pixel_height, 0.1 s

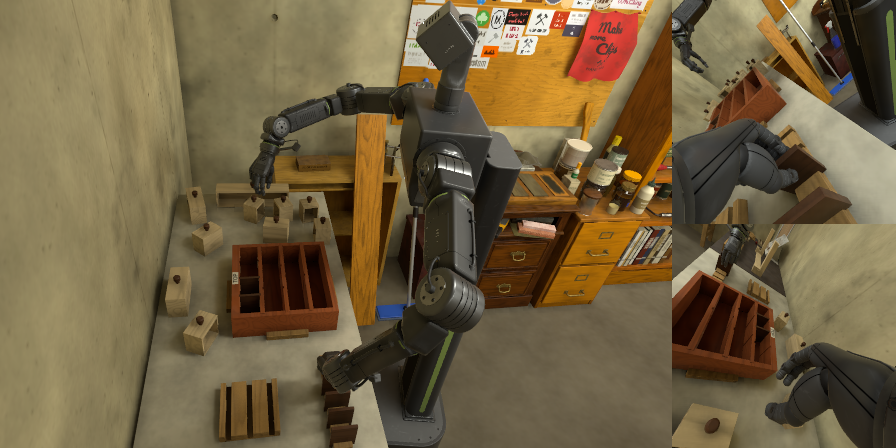R -157 837 1245, 0 100 0, -38 0 -92, 30, tips 13 18 105, 20 61 105, 5 61 105, -8 34 55, -18 33 50. L 86 1004 670, 0 100 0, 16 0 -99, 4, tips 12 -29 105, 20 -46 106, 5 -46 105, -8 -34 55, -18 -33 49. Base. Camera 1068, 5 61 79, 100 -9 0

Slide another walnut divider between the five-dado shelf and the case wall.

R264188230500500500501t500499500m501500500r500500499l500500500 L335372088500500500496t503479491i498510496m500510495r500500497l501500498 B500500500
